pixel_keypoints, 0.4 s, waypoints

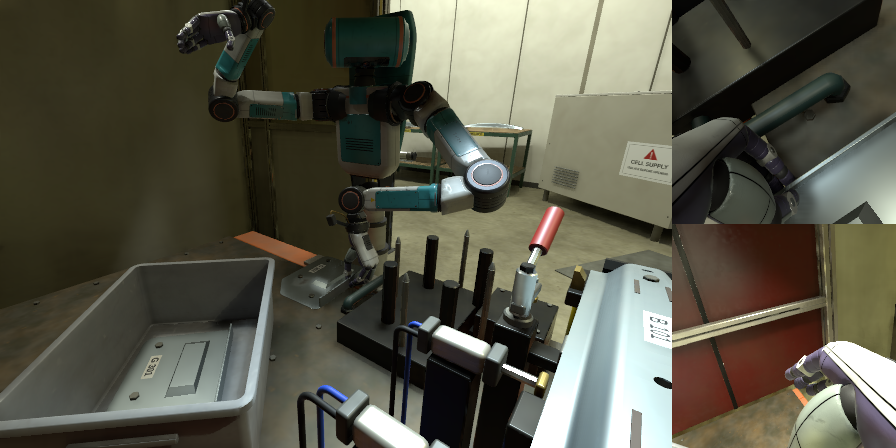R -314 -437 812, 2 87 -49, -99 -6 -14, 93, tips 15 -10 122, 21 103 119, 4 105 123, -13 105 119, -28 102 98. L 38 153 921, -41 80 44, -72 -58 39, 1, tips 16 -45 120, 21 -60 121, 4 -62 122, -12 -61 119, -27 -69 108. Camera 468, -1 -94 -33

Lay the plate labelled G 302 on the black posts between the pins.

R377186500t500500500 L533525495511574494514578497t505473483i500513496m500506497r500505498l500503500
